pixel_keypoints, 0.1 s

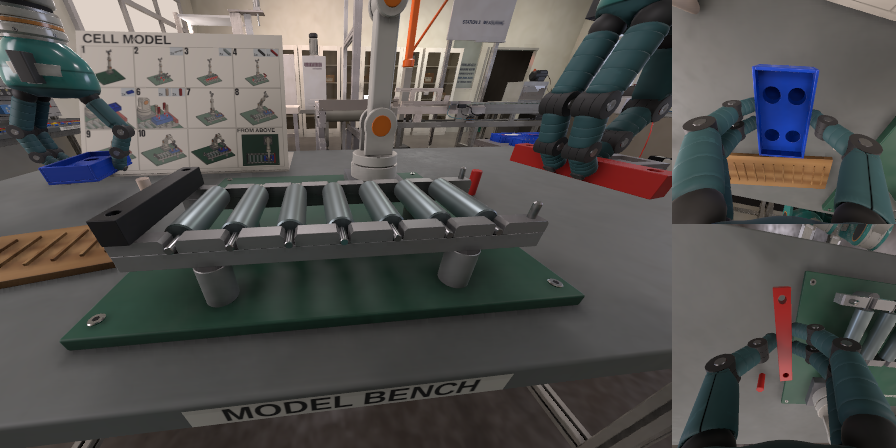R 220 -60 199, -5 87 49, -96 9 -27, 10, tips 0 -14 144, 12 13 146, -12 13 146. L -379 -97 347, -6 87 48, 96 -9 27, 50, tips 0 34 145, 12 -34 146, -12 -34 146. Base. Head 3 30. Camera 137, 0 -87 -50

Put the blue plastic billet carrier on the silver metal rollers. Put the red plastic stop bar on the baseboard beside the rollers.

R799109442708389452690389474t500518492i500485494m500485494 L207236452273389441235385490t500484497i500513498m500513498 E500499
